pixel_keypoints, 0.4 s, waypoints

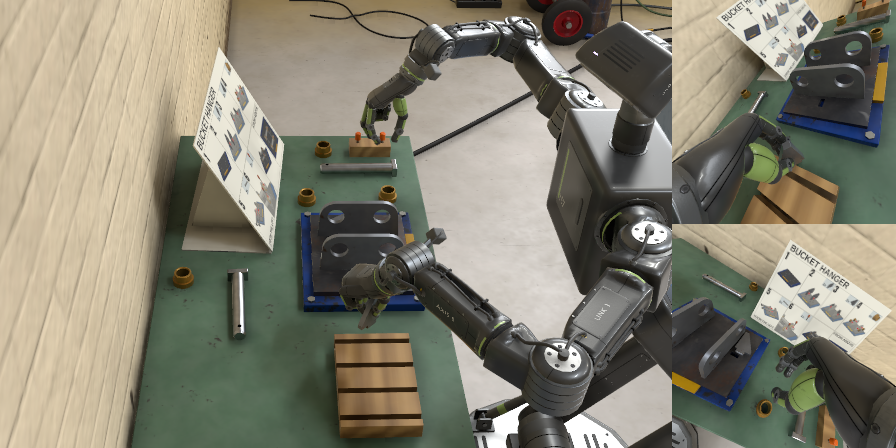R 107 -187 1938, 3 89 46, -100 5 -4, 22, tips 15 28 124, 24 65 125, 6 66 125, -10 40 66, -22 39 60. L 64 154 1651, 8 71 70, 77 41 -49, 5, tips 15 -37 124, 24 -57 126, 6 -58 125, -10 -42 56, -22 -42 51. Base. Camera 2072, 3 -79 -61

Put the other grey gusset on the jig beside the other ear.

R548289500560368500537370500t500500500i500500500m500500500r500500499l500500499 L531529520535595524525593518t502483493i498510496m499509496r500500501l501501501 B500500500
